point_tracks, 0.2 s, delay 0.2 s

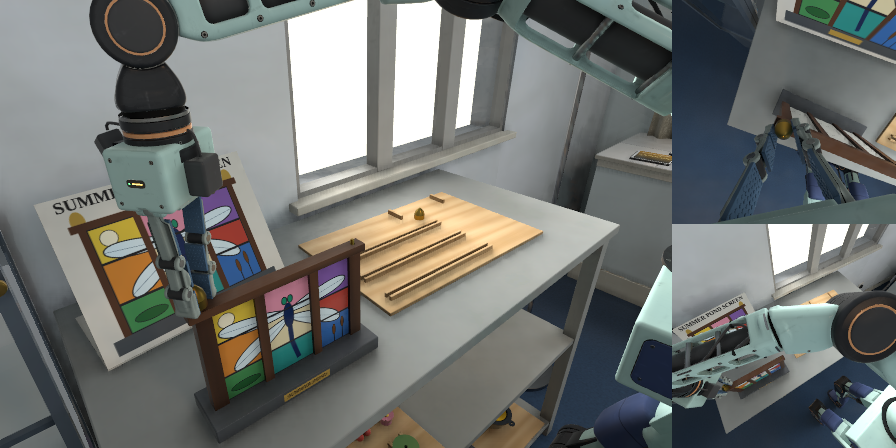R -165 78 491, 3 89 46, 23 -45 86, 26. Base. Camera 504, -3 -89 -46
0: (172.2, 195.0, 0.436)
1: (182.6, 301.8, 0.472)
2: (203.2, 278.8, 0.511)
base: (0.000, 0.000, 0.000)

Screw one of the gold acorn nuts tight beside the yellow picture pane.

0: (170.9, 197.5, 0.436)
1: (184.4, 295.1, 0.486)
2: (201.6, 289.0, 0.496)
